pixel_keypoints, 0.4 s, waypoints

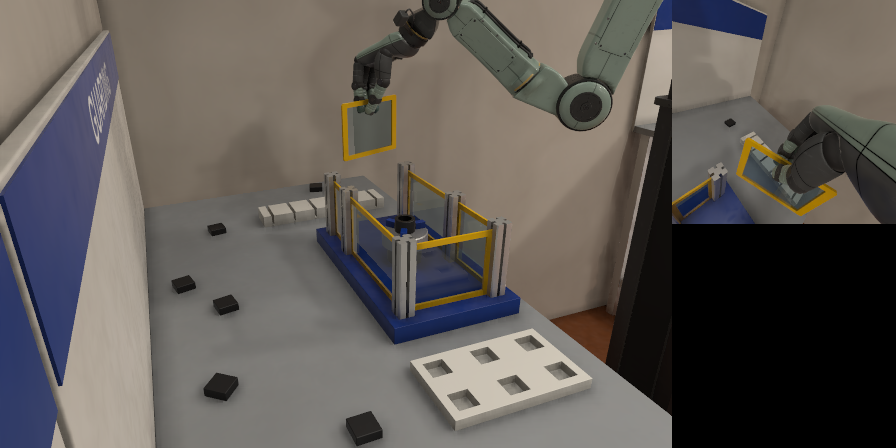R 67 -258 1153, -18 95 27, -69 -32 65, 0, tips 20 45 149, 27 64 150, 5 62 150, -16 61 145. Base. Camera 532, -4 -91 -41

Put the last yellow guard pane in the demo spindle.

R542246459530334467526330470t501512496i500493498m501496498r500499500 B500500500
